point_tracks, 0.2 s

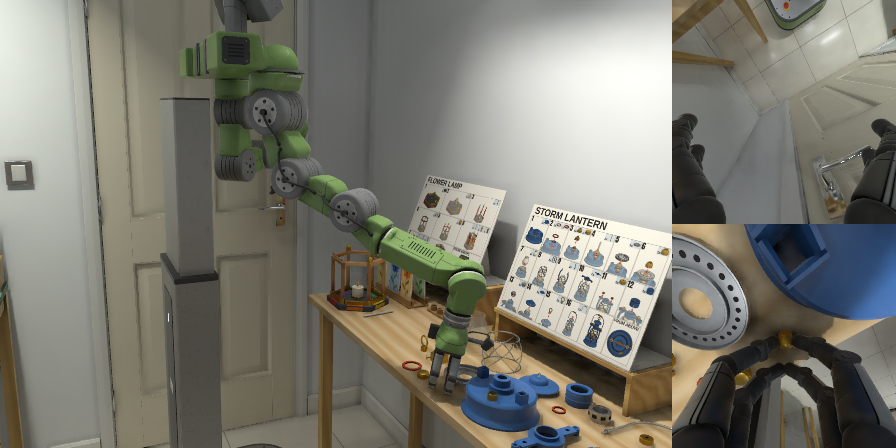R 239 365 1283, -19 96 23, -21 19 -96, 13, tips 18 -12 147, 18 17 147, -18 6 147, -18 -6 147. L -157 -113 2219, -2 98 20, -99 -4 13, 126, tips 18 96 131, 18 -96 133, -18 -97 133, -18 96 132. Base. Camera 1431, 2 -98 -20
0: (451.4, 334.7, 1.255)
1: (439.4, 379.0, 1.299)
2: (438.9, 385.8, 1.267)
3: (0.018, -0.012, 0.147)
4: (0.018, 0.017, 0.147)
5: (-0.018, 0.006, 0.147)
6: (-0.018, -0.006, 0.147)
10: (295.5, 164.2, 2.195)
11: (277.4, 193.8, 2.229)
12: (313.6, 195.2, 2.210)
13: (0.018, 0.096, 0.131)
14: (0.018, -0.096, 0.133)
15: (-0.018, -0.097, 0.133)
16: (-0.018, 0.096, 0.132)
base: (0.000, 0.000, 0.000)

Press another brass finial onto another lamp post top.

0: (452.0, 333.0, 1.254)
1: (439.8, 378.6, 1.292)
2: (439.5, 382.6, 1.272)
3: (0.018, 0.000, 0.141)
4: (0.018, 0.000, 0.139)
5: (-0.018, -0.013, 0.137)
6: (-0.018, 0.012, 0.137)
10: (295.6, 164.2, 2.195)
11: (277.5, 193.8, 2.229)
12: (313.6, 195.1, 2.210)
14: (0.018, -0.097, 0.132)
15: (-0.018, -0.097, 0.132)
16: (-0.018, 0.097, 0.132)
